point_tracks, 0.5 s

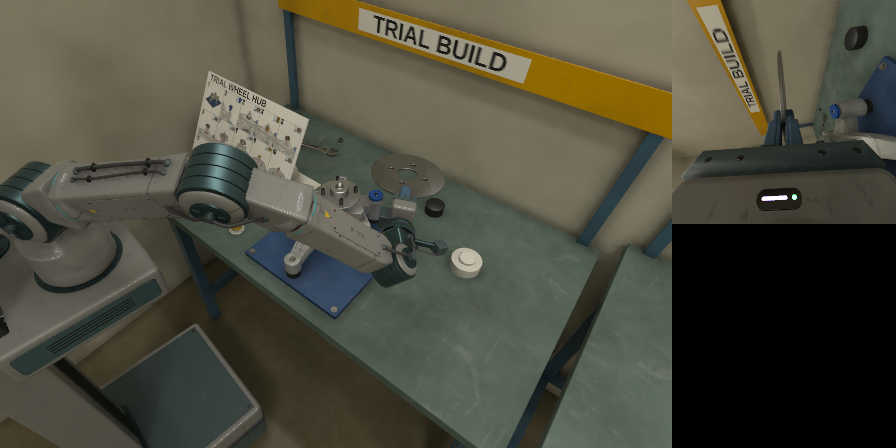R 155 -68 929, 22 -65 73, -7 73 68, 5. Base. Camera 882, 1 -68 -73
0: (398.1, 227.6, 0.841)
1: (404.9, 188.3, 0.920)
2: (402.9, 196.9, 0.937)
base: (0.000, 0.000, 0.000)

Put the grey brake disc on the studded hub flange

0: (380.9, 228.0, 0.865)
1: (370.5, 186.9, 0.940)
2: (369.7, 193.5, 0.954)
